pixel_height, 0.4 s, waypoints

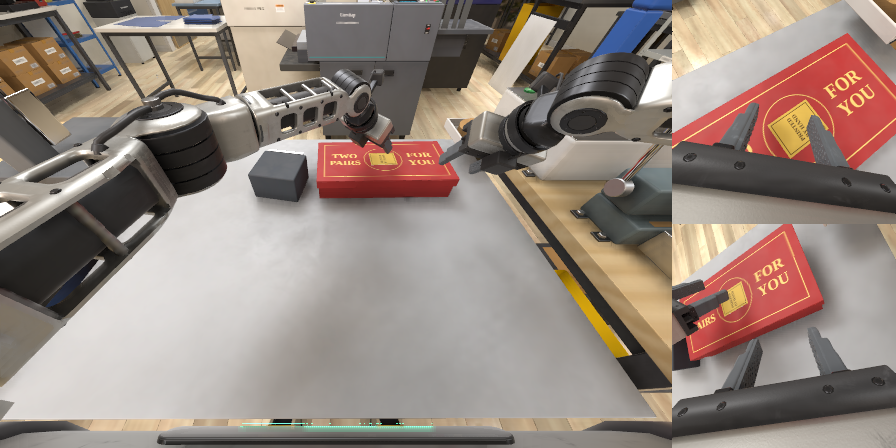R 247 263 380, -14 80 59, 96 25 -11, 57. L 108 312 542, 41 75 53, 73 8 -68, 60. Base. Head 0 50. Camera 416, 0 77 64, 100 0 0

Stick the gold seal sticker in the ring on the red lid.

R476175160490486472503 L379146090501496499500 B500500500 E499500
